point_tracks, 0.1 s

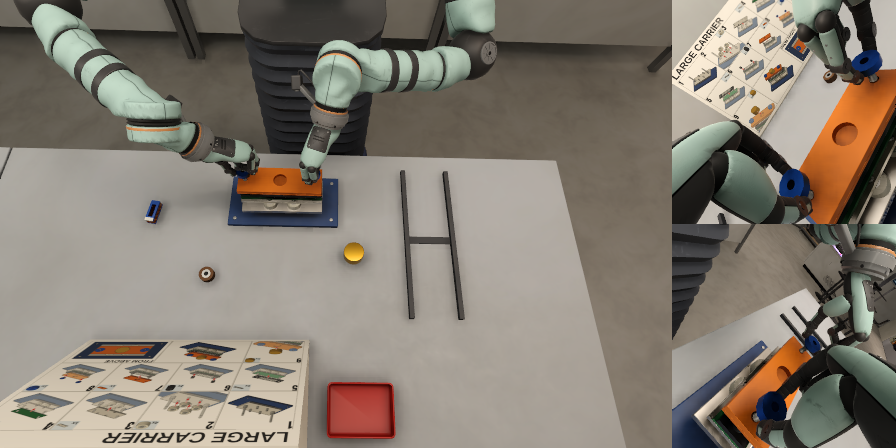R -180 -102 752, -3 39 92, 100 -5 5, 13, tips 13 22 104, 13 57 105, 5 38 53. L -44 -98 756, -3 39 92, 32 -87 38, 13, tips 13 -21 104, 13 -55 106, 6 -38 53. Base. Camera 792, 3 -39 -92
0: (227.9, 132.9, 0.642)
1: (233.0, 170.8, 0.752)
2: (250.5, 170.1, 0.753)
3: (0.013, 0.022, 0.104)
4: (0.013, 0.057, 0.105)
5: (0.005, 0.038, 0.053)
10: (310.6, 135.8, 0.645)
11: (315.4, 165.7, 0.762)
12: (309.5, 179.7, 0.749)
13: (0.013, -0.021, 0.104)
14: (0.013, -0.055, 0.106)
15: (0.006, -0.038, 0.053)
base: (0.000, 0.000, 0.000)

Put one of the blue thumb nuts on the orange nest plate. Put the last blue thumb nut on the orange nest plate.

0: (227.7, 133.2, 0.642)
1: (236.3, 170.9, 0.752)
2: (246.8, 170.5, 0.753)
3: (0.014, 0.026, 0.103)
4: (0.014, 0.053, 0.104)
5: (0.005, 0.037, 0.055)
10: (311.0, 136.2, 0.646)
11: (314.6, 168.8, 0.760)
12: (311.1, 177.2, 0.753)
13: (0.014, -0.032, 0.102)
14: (0.014, -0.044, 0.102)
15: (0.006, -0.038, 0.054)
